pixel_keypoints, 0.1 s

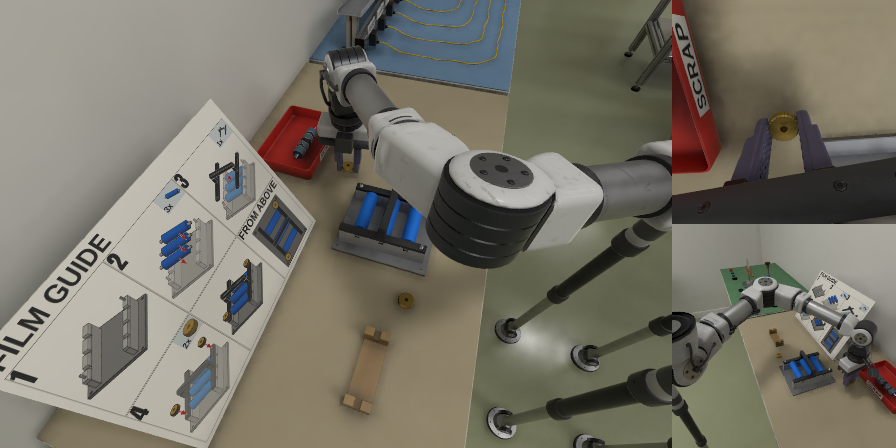R 27 -130 744, 4 56 83, 98 14 -14, 26. Base. Camera 576, -4 -56 -82

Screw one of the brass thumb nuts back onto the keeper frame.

R510326462506396465515398470 B500500500
